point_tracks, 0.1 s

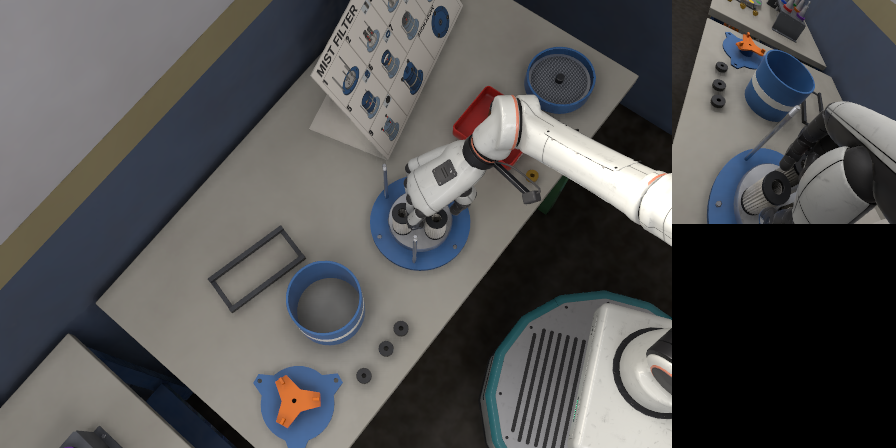R 196 -16 1397, 9 31 95, -93 36 -3, 33, tips 21 29 176, 22 104 178, 9 62 105, -14 57 94, -30 55 85. Camera 2308, -9 -31 -95
0: (439.0, 192.7, 1.284)
1: (448.9, 209.6, 1.398)
2: (423.5, 219.6, 1.397)
3: (0.021, 0.029, 0.176)
4: (0.022, 0.104, 0.178)
5: (0.009, 0.062, 0.105)
6: (-0.014, 0.057, 0.094)
7: (-0.030, 0.055, 0.085)

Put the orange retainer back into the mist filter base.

0: (438.8, 191.2, 1.278)
1: (448.8, 208.3, 1.392)
2: (423.2, 218.4, 1.391)
3: (0.022, 0.029, 0.176)
